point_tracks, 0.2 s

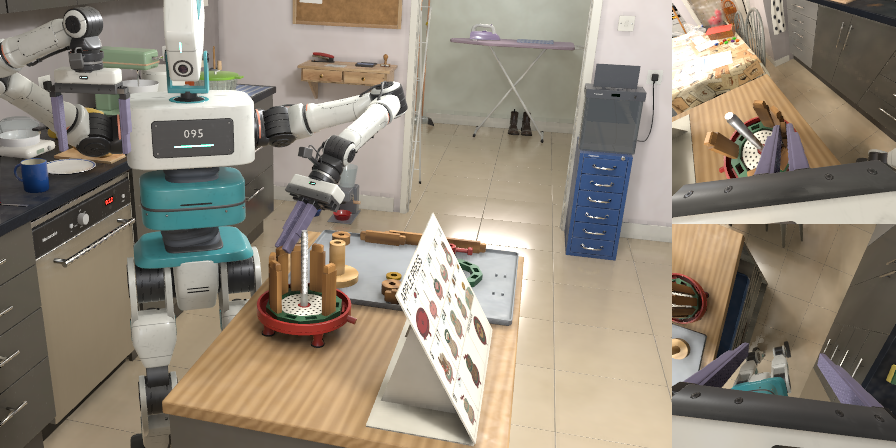R -521 -168 1599, -2 94 35, -100 -4 6, 128. L -114 48 1639, -47 84 -27, -77 -24 59, 11. Base. Camera 1679, 2 -94 -35
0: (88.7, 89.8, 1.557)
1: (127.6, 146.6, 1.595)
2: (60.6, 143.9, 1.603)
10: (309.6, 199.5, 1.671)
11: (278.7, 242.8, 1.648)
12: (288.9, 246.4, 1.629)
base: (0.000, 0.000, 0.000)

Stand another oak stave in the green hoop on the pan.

0: (88.7, 89.8, 1.556)
1: (127.6, 146.6, 1.594)
2: (60.6, 144.0, 1.603)
10: (309.8, 199.6, 1.671)
11: (276.6, 242.1, 1.651)
12: (291.4, 247.3, 1.625)
